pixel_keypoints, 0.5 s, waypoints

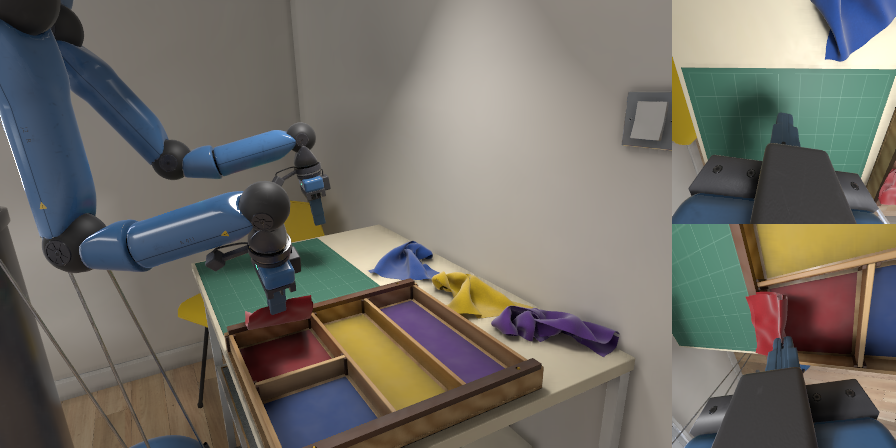R -107 144 819, -1 76 64, 42 59 -69, 2. L -45 -11 1218, 19 92 35, 24 30 -92, 0. Base. Camera 1286, -7 -95 -31

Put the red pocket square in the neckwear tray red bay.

R445591473446655472450670471 L473429500 B500500500
